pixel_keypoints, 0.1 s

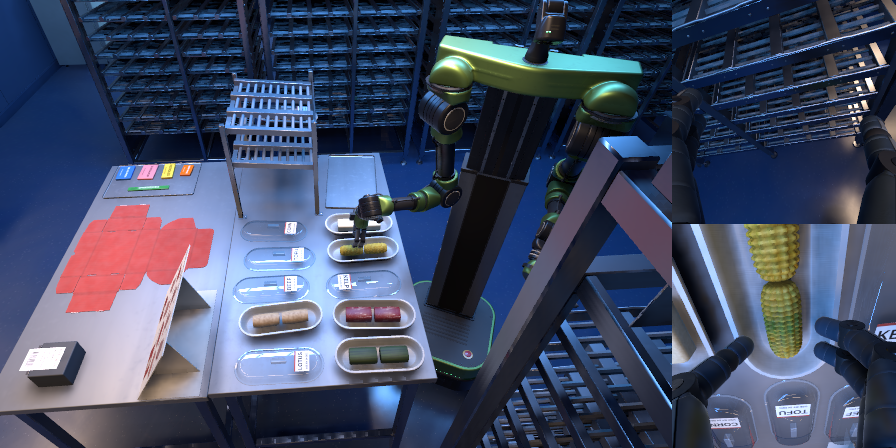R 81 60 1658, -15 74 65, 9 67 -74, 50, tips 0 -34 145, 12 34 147, -12 33 147. L 667 262 1294, 15 95 -26, -94 22 26, 126, tips 0 75 145, 12 -74 147, -12 -74 147. Base. Camera 1289, 0 -72 -69

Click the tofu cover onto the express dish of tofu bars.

R523492506515515509518536504t500500500i500499500m500499500 L699567500 B500500500
